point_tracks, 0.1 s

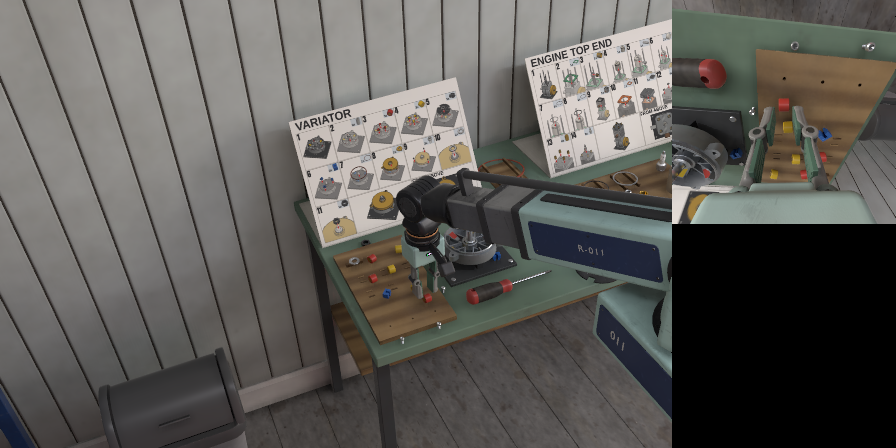R 184 131 1565, 11 78 61, -89 35 -29, 22. Base. Camera 1120, -11 -78 -62
0: (421.7, 241.5, 1.492)
1: (432.5, 282.2, 1.571)
2: (415.1, 289.7, 1.559)
base: (0.000, 0.000, 0.000)

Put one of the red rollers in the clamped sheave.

0: (421.8, 243.9, 1.495)
1: (432.6, 284.2, 1.575)
2: (415.2, 291.9, 1.563)
